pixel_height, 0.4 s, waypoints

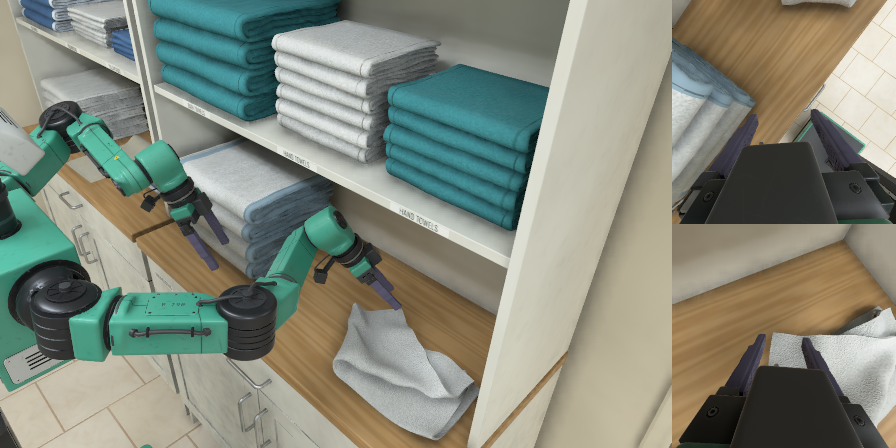R 122 747 861, 60 80 4, 16 -7 -99, 53. L -249 658 899, 38 92 -1, -7 2 -100, 78. Camera 810, 0 55 84, 100 0 0

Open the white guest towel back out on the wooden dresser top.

R391309018502500503500 L217250152
